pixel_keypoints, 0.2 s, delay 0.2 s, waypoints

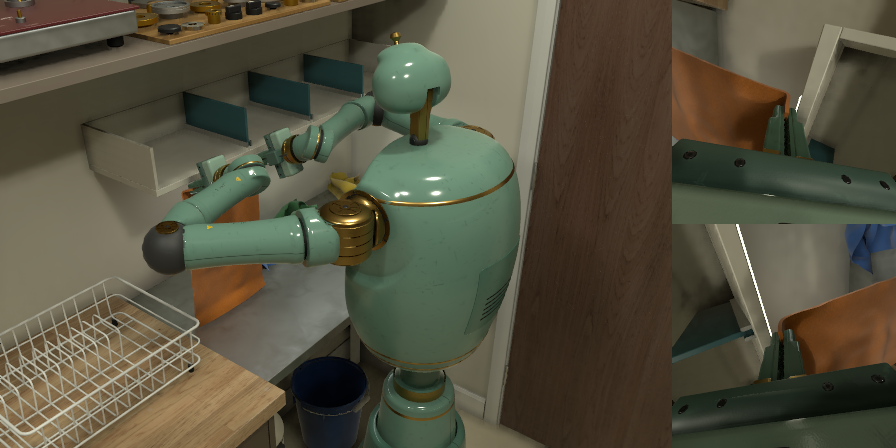R -197 -161 1687, -74 11 67, 34 91 22, 3. L -324 -83 1546, -69 8 72, -32 -93 -20, 3. Base. Camera 1919, -1 -88 -48

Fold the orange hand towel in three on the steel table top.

R455399503422408504424417503 L391446503360451504362461503 B500500500
